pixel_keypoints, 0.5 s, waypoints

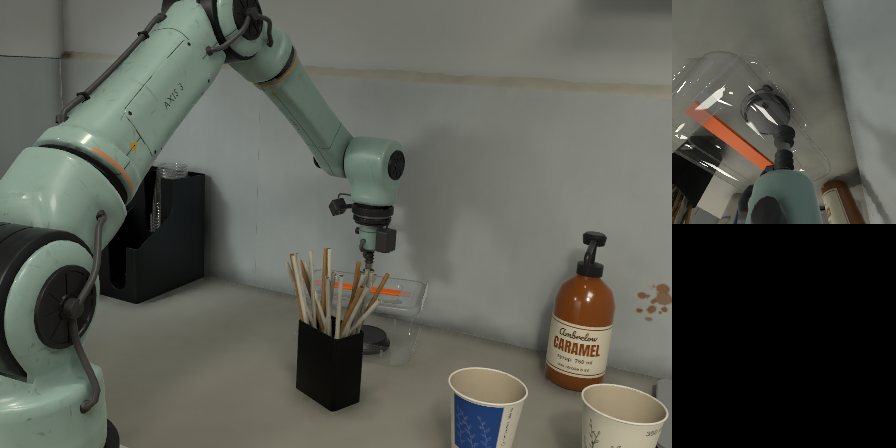R 55 92 1110, -5 97 23, 60 -16 78, 0. Camera 451, 5 -97 -24

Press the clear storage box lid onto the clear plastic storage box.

R545489505529591503536589504
